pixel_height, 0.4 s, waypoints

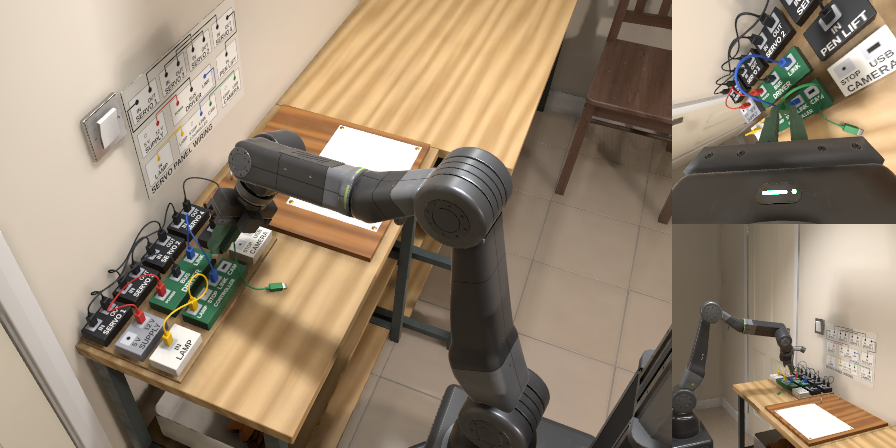R -208 923 825, -52 84 -14, 72 52 45, 14. Base. Camera 1045, 0 72 69, 100 -1 0

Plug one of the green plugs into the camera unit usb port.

R262208113552480507486 B500500500
